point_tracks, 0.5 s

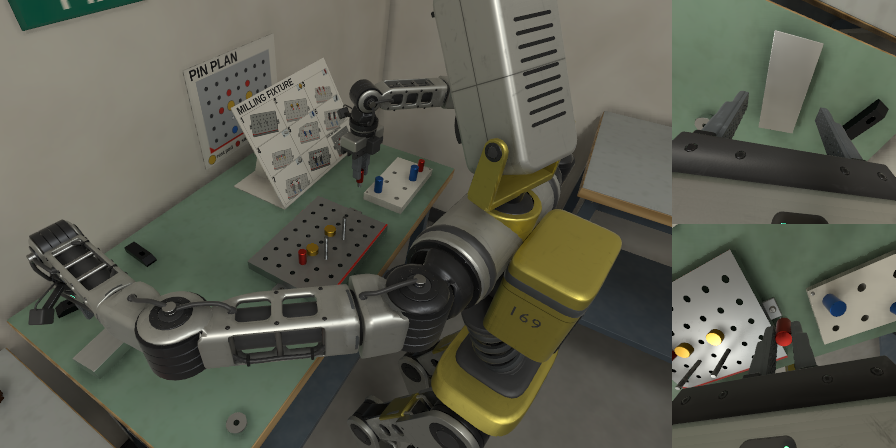R 64 -136 1059, -2 74 68, 67 -49 55, 19. L -435 184 767, -2 74 68, -90 -32 31, 83. Base. Camera 740, 2 -74 -67
0: (362.2, 130.2, 0.978)
1: (354.6, 174.1, 1.049)
2: (364.0, 167.9, 1.070)
10: (80.6, 279.7, 0.685)
11: (87.0, 309.8, 0.783)
12: (125.8, 331.0, 0.751)
base: (0.000, 0.000, 0.000)

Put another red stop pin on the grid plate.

0: (329.4, 156.0, 0.924)
1: (326.4, 198.9, 0.999)
2: (331.3, 194.9, 1.011)
10: (80.4, 279.8, 0.685)
11: (86.9, 309.9, 0.782)
12: (125.8, 331.1, 0.750)
